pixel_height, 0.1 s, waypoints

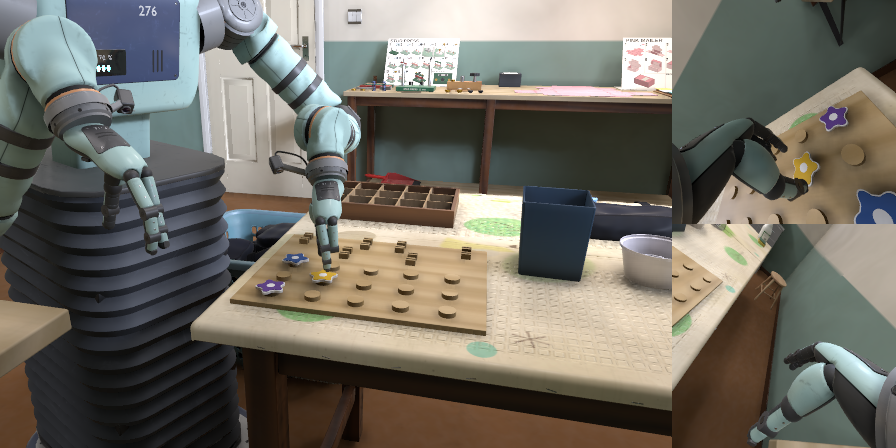R -219 193 545, 0 100 0, 77 0 -64, 81, tips 13 -10 103, 18 89 104, 3 89 105. L -18 312 760, 0 100 0, -16 0 99, 28, tips 12 -12 105, 13 -67 106, 6 -37 62. Base. Camera 364, 0 32 95, 100 0 0

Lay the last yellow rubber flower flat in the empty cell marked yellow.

R131229170500500500500 L323260044500499500503t500502500i500499500m500500500 B500500500
